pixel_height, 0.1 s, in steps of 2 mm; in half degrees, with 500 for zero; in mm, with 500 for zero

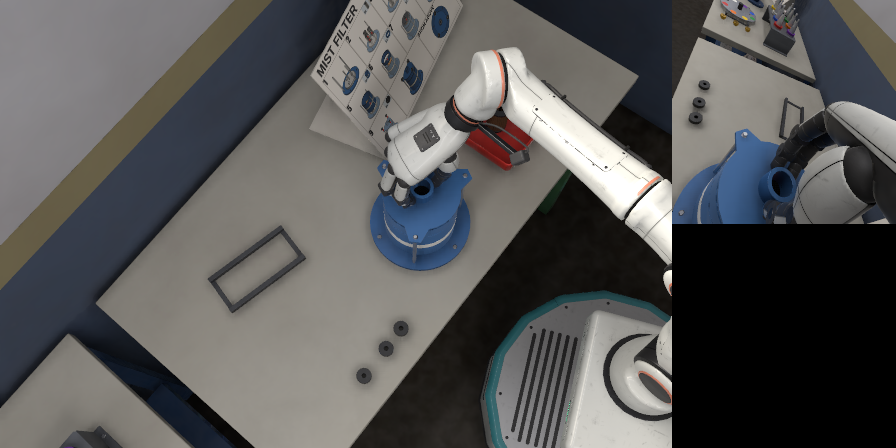R 43 1246 480, 0 100 0, -92 0 -40, 35, tips 21 38 176, 34 94 178, 9 93 178, -15 61 79, -31 60 72. Camera 2308, -9 95 31, 100 9 0

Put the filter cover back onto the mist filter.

R421187530500500500485t503524494i498487496m500491497r500501500l501500500
